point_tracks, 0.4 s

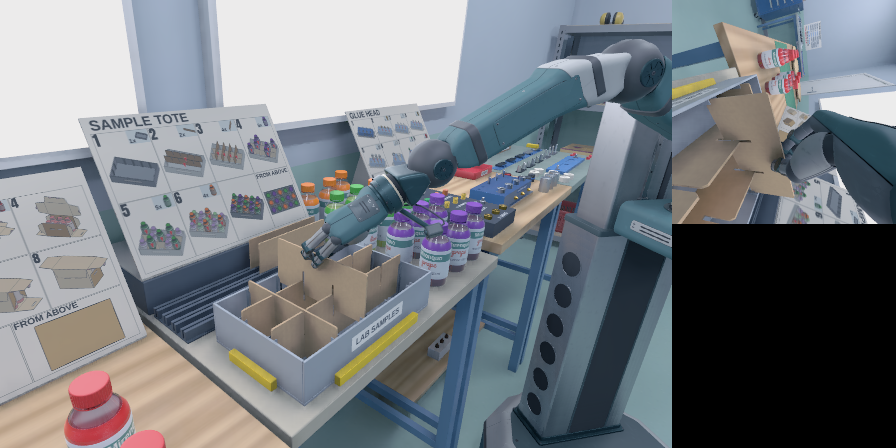R -30 56 672, -57 59 57, -63 13 -77, 0, tips 15 41 124, 22 51 125, 4 53 124. Base. Camera 412, 3 -93 -37
0: (361.1, 212.5, 0.603)
1: (320.7, 256.0, 0.679)
2: (312.6, 258.4, 0.664)
3: (0.015, 0.041, 0.124)
4: (0.022, 0.051, 0.125)
5: (0.004, 0.053, 0.124)
base: (0.000, 0.000, 0.000)

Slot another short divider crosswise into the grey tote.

0: (360.6, 219.5, 0.607)
1: (320.4, 261.9, 0.683)
2: (312.3, 264.5, 0.668)
3: (0.021, 0.068, 0.110)
4: (0.019, 0.032, 0.114)
5: (0.005, 0.043, 0.119)
